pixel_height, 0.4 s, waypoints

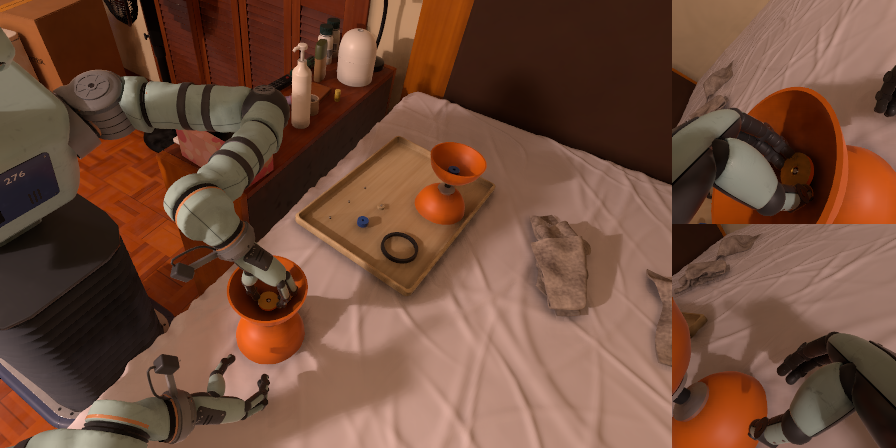R -86 634 249, 21 46 87, 86 33 -38, 48, tips 13 9 105, 17 70 105, 3 70 105. L -60 577 351, 0 100 0, -98 0 20, 27, tips 13 -19 104, 17 -59 105, 3 -58 105. Base. Camera 687, 7 74 67, 100 -9 0

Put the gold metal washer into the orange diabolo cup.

R245370053500500500499t500501500i500500500m500500500 L268298107500500500485t500492498i500506499m500503500
